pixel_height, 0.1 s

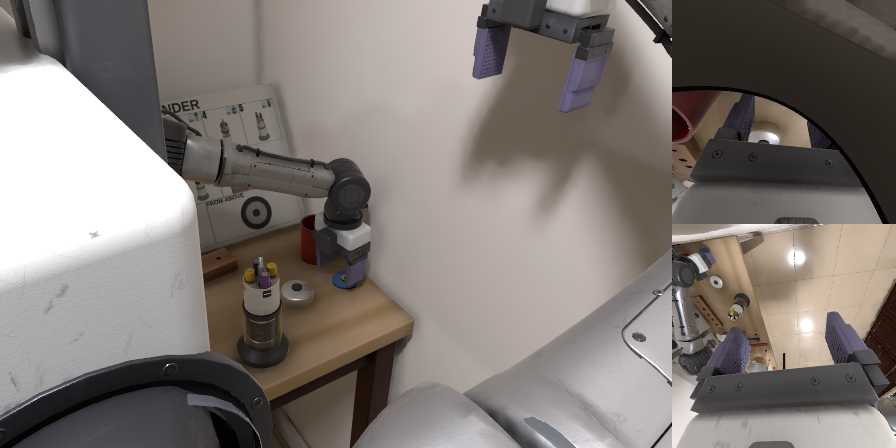R 202 184 555, 0 100 0, 61 0 -79, 94. L 40 652 849, 0 100 0, 69 0 -73, 66. Base. Camera 692, 3 55 84, 100 -5 0

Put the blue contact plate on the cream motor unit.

R529079508 L340267037 B500500500
